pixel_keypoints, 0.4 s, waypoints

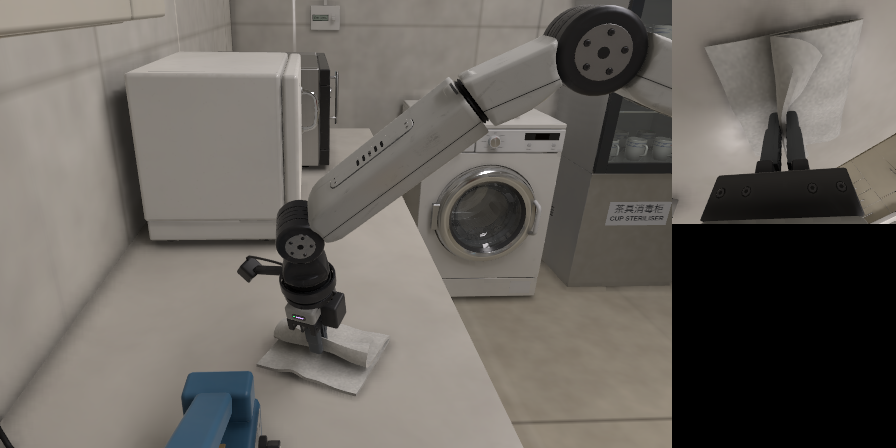R -24 159 706, 9 80 60, 39 -58 72, 5. Camera 461, 1 -92 -40

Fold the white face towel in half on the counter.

R470582498476690495485666500
